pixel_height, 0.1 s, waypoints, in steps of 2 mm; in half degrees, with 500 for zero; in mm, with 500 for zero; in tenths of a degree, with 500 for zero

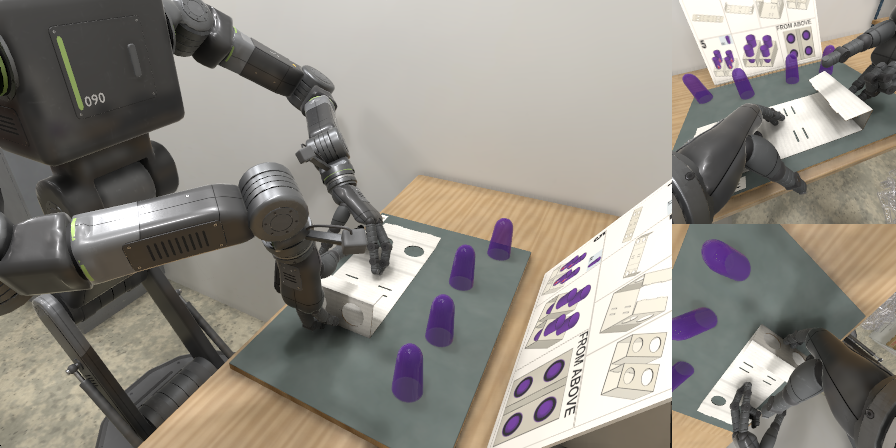R -8 430 539, 44 52 73, -27 85 -44, 96, tips 15 -12 123, 24 106 124, 7 109 125, -10 41 67, -21 39 60. L 13 480 670, -23 86 -45, -85 5 52, 96, tips 15 12 123, 24 -105 124, 6 -106 125, -10 -40 66, -21 -39 60. Base. Camera 1359, -1 52 86, 100 3 0

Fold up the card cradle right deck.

R339276468501500499500t500500500i499497501m500495501r501500500l500500500 L347262435504499504500t500500500i499500500m494506502r500500500l500500500 B500500500
